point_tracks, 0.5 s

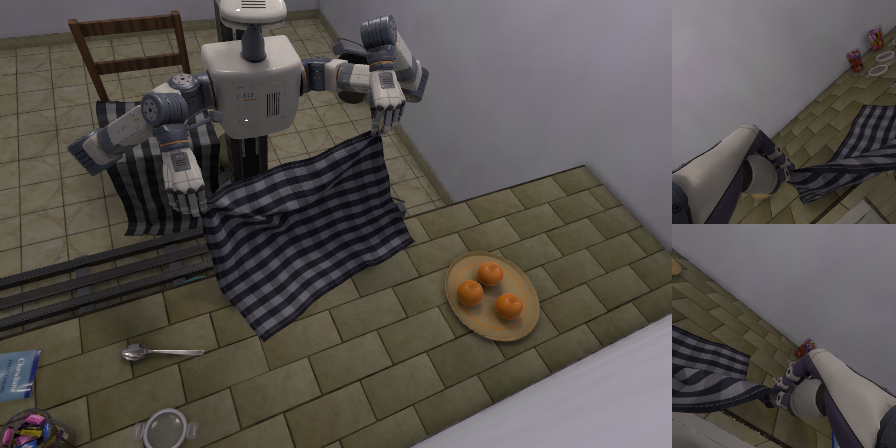R -317 -41 937, -5 70 71, 41 66 -63, 0, tips 16 42 125, 22 55 127, 4 57 125, -12 48 121, -28 50 109. L 99 -234 1008, -8 72 69, -26 -68 68, 0, tips 13 -45 124, 21 -50 126, 4 -52 126, -12 -47 122, -27 -49 109. Camera 1044, 13 -56 -82
0: (187.3, 163.4, 0.852)
1: (197.3, 202.5, 0.944)
2: (199.1, 208.0, 0.931)
3: (0.016, 0.042, 0.125)
4: (0.022, 0.055, 0.127)
5: (0.004, 0.057, 0.125)
6: (-0.012, 0.048, 0.121)
7: (-0.028, 0.050, 0.109)
10: (382.3, 82.7, 0.925)
11: (373.4, 126.8, 1.014)
12: (376.0, 131.0, 1.001)
13: (0.013, -0.045, 0.124)
14: (0.021, -0.050, 0.126)
15: (0.004, -0.052, 0.126)
16: (-0.012, -0.047, 0.122)
17: (-0.027, -0.049, 0.109)

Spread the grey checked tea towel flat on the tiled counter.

0: (166.4, 107.8, 0.764)
1: (179.5, 158.2, 0.853)
2: (181.1, 163.5, 0.839)
3: (0.018, 0.070, 0.113)
4: (0.019, 0.035, 0.119)
5: (0.005, 0.051, 0.123)
10: (398.0, 54.1, 0.901)
11: (388.9, 102.8, 0.988)
12: (392.6, 106.4, 0.975)
13: (0.020, -0.077, 0.106)
14: (0.019, -0.030, 0.116)
15: (0.005, -0.041, 0.120)
16: (-0.012, -0.048, 0.122)
